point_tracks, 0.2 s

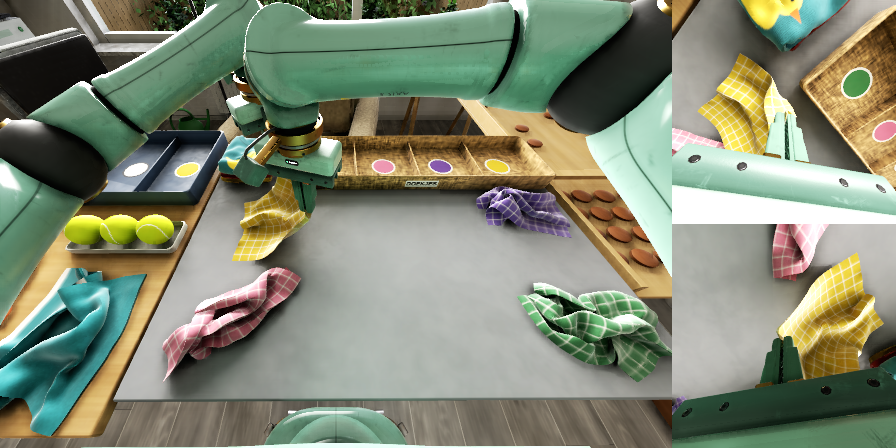R -51 -35 393, 0 60 80, -95 -24 18, 2. L -128 -153 484, 1 58 82, 81 -48 33, 2. Base. Head 0 52. Camera 1205, 0 -62 -78
0: (296.7, 142.1, 0.297)
1: (312.0, 204.5, 0.391)
2: (300.4, 201.7, 0.395)
10: (259.9, 93.7, 0.386)
11: (280.2, 150.1, 0.488)
12: (271.0, 153.9, 0.480)
base: (0.000, 0.000, 0.000)
head: (-0.002, 0.901)

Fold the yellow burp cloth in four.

0: (310.6, 126.1, 0.282)
1: (323.2, 193.9, 0.377)
2: (311.7, 192.5, 0.379)
10: (260.3, 80.8, 0.365)
11: (280.7, 141.2, 0.469)
12: (272.5, 145.2, 0.462)
head: (-0.003, 0.900)
